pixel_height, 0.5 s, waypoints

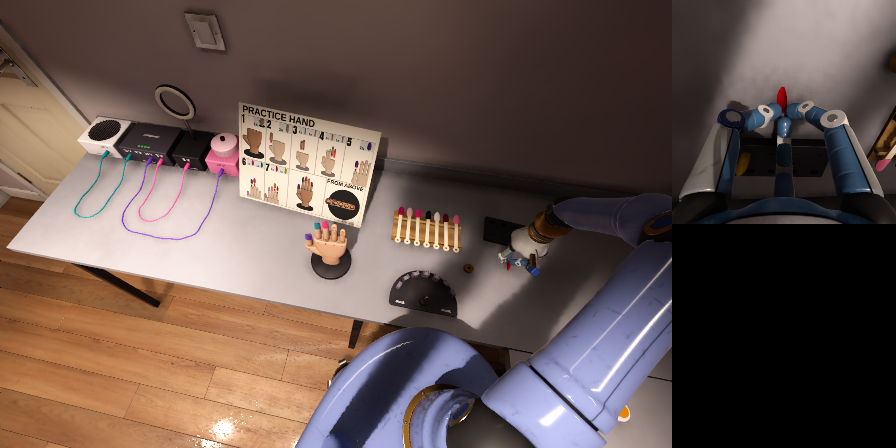R 511 811 366, -1 100 0, -70 0 71, 7, tips 0 -12 146, 10 6 145, -10 6 145. Base. Head 33 59. Camera 826, 0 86 51, 100 0 0

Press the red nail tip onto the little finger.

R510257022500500500499t500500500i500499500m500499499 B500500500
